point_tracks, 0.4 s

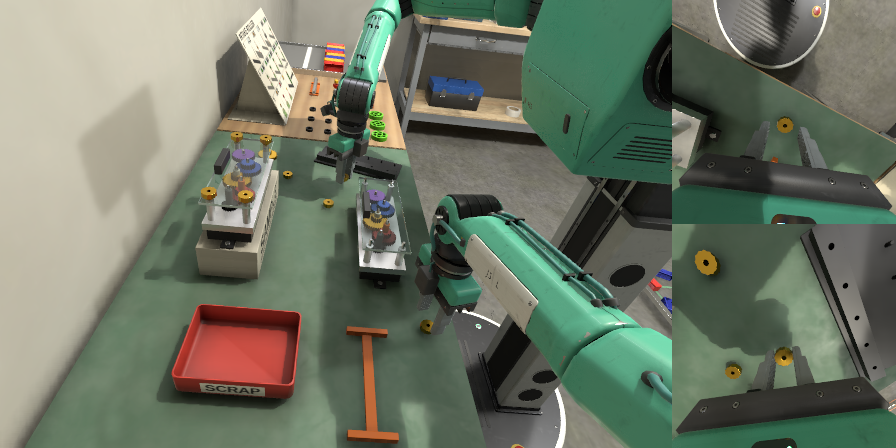R 21 -124 993, -11 78 62, 62 -44 65, 25. L 162 157 661, -10 78 62, 28 62 -74, 42. Base. Camera 552, 10 -78 -62
0: (349.4, 131.9, 0.919)
1: (337.9, 178.1, 0.979)
2: (348.5, 172.0, 1.008)
10: (449.7, 264.6, 0.587)
11: (438.5, 329.4, 0.638)
12: (421.9, 300.8, 0.684)
base: (0.000, 0.000, 0.000)

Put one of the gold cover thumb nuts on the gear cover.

0: (353.9, 118.1, 0.895)
1: (345.9, 165.0, 0.962)
2: (348.8, 161.6, 0.977)
10: (449.8, 264.6, 0.587)
11: (438.6, 329.4, 0.638)
12: (422.0, 300.8, 0.684)
